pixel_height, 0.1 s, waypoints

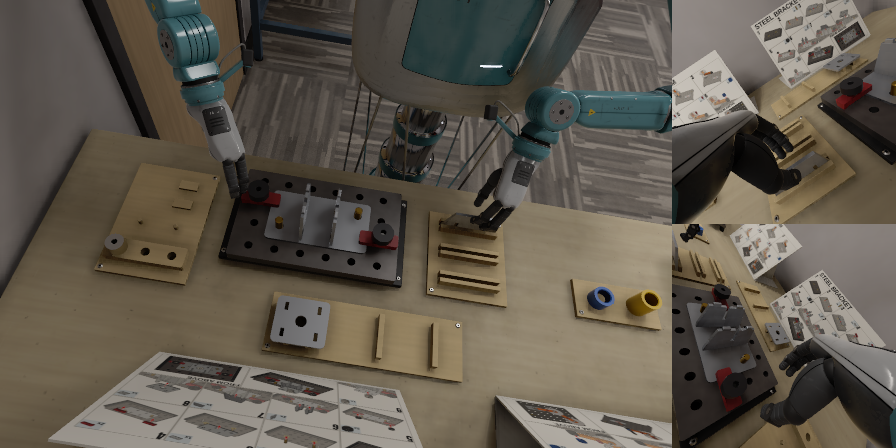R -120 644 453, 0 100 0, 38 0 -93, 56, tips 15 11 124, 21 83 126, 4 82 126. L 350 710 440, -21 98 2, 14 1 99, 26, tips 15 -26 124, 24 -68 126, 7 -67 125. Base. Camera 800, 8 87 48, 100 -10 0

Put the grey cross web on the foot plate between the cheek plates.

R232171156500500500501t500499500i500500500m500500500 L478210090500501499499t500500500i500500500m500500500 B500500500
